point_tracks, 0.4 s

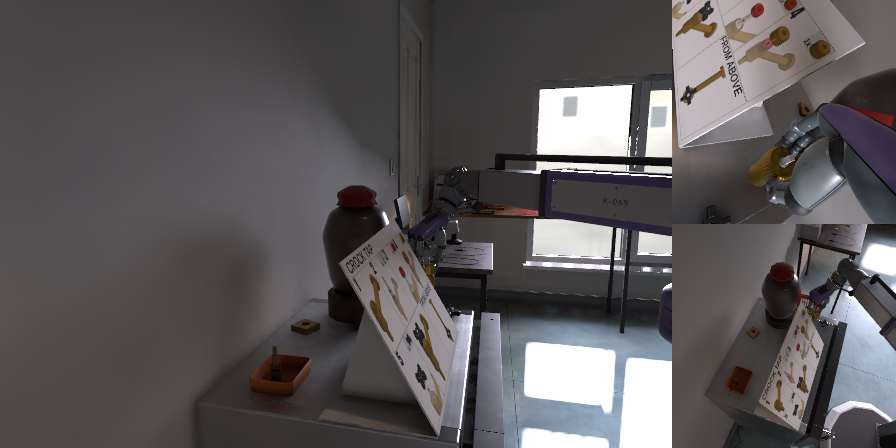R 227 105 1207, 3 99 16, -91 10 -41, 31, tips 13 24 121, 24 70 122, 6 69 122, -9 30 75, -17 31 66. Base. Camera 1324, -2 -99 -16
0: (426.4, 217.4, 1.188)
1: (434.9, 263.9, 1.218)
2: (418.1, 266.6, 1.197)
3: (0.013, 0.024, 0.121)
4: (0.024, 0.070, 0.122)
5: (0.006, 0.069, 0.122)
6: (-0.009, 0.030, 0.075)
7: (-0.017, 0.031, 0.066)
base: (0.000, 0.000, 0.000)

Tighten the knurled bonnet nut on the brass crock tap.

0: (426.9, 217.1, 1.189)
1: (433.8, 265.6, 1.199)
2: (420.1, 264.2, 1.217)
3: (0.018, 0.043, 0.117)
4: (0.023, 0.061, 0.121)
5: (0.006, 0.060, 0.120)
6: (-0.008, 0.029, 0.069)
7: (-0.016, 0.030, 0.060)
